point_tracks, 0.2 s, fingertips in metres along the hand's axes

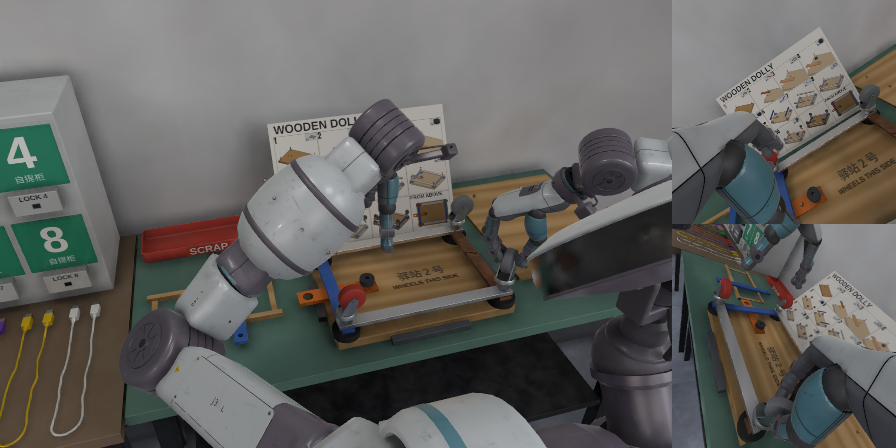R 330 58 1030, 3 82 58, -84 -30 46, 18, tips 22 35 153, 30 74 154, 6 73 154. L 70 -7 988, 3 82 57, 25 55 -80, 119, tips 21 14 152, 30 -130 154, 6 -130 154. Base. Camera 771, -3 -82 -57
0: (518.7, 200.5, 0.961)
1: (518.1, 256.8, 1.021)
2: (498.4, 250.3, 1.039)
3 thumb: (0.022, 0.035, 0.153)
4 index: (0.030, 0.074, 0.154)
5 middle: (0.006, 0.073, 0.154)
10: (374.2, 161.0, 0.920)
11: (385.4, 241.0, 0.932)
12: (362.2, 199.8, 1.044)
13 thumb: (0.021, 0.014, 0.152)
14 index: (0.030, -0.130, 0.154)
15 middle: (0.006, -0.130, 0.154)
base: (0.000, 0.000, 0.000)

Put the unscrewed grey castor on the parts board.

0: (517.4, 200.4, 0.963)
1: (513.4, 255.0, 1.027)
2: (501.0, 252.3, 1.035)
3 thumb: (0.024, 0.058, 0.146)
4 index: (0.030, 0.061, 0.149)
5 middle: (0.006, 0.066, 0.151)
10: (374.1, 161.1, 0.920)
11: (385.4, 241.1, 0.933)
12: (362.2, 199.8, 1.044)
